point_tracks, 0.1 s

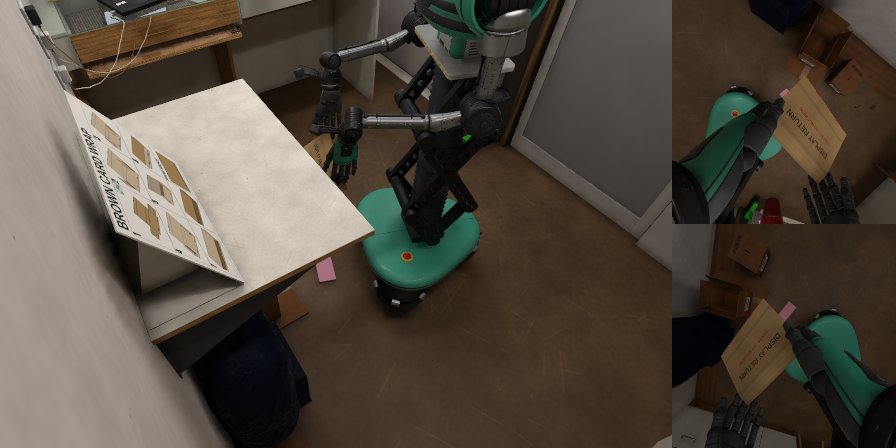R -23 -300 1427, 14 97 -18, -17 21 96, 29, tips 56 104 74, 27 143 97, 4 153 102, -18 145 98, -40 123 85. L -8 -237 1378, -22 -33 92, -3 -94 -34, 30, tips 55 -104 74, 26 -144 96, 4 -154 102, -18 -146 97, -40 -123 85. Base. Camera 1694, -1 -64 -77
0: (323.0, 97.9, 1.449)
1: (329.3, 128.3, 1.403)
2: (326.9, 134.5, 1.451)
3: (0.056, 0.104, 0.074)
4: (0.027, 0.143, 0.097)
5: (0.004, 0.153, 0.102)
6: (-0.018, 0.145, 0.098)
7: (-0.040, 0.123, 0.085)
10: (341.3, 155.1, 1.268)
11: (332.1, 140.3, 1.369)
12: (332.6, 156.0, 1.386)
13: (0.055, -0.104, 0.074)
14: (0.026, -0.144, 0.096)
15: (0.004, -0.154, 0.102)
16: (-0.018, -0.146, 0.097)
17: (-0.040, -0.123, 0.085)
base: (0.000, 0.000, 0.000)

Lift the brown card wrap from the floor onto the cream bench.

0: (323.3, 98.6, 1.448)
1: (329.3, 129.6, 1.407)
2: (327.6, 134.1, 1.440)
5: (0.005, 0.142, 0.113)
6: (-0.018, 0.144, 0.098)
7: (-0.040, 0.123, 0.084)
10: (341.2, 154.8, 1.270)
11: (332.1, 141.7, 1.373)
12: (332.3, 152.6, 1.386)
13: (0.056, -0.103, 0.074)
15: (0.005, -0.144, 0.112)
16: (-0.018, -0.145, 0.098)
base: (-0.007, -0.005, 0.026)
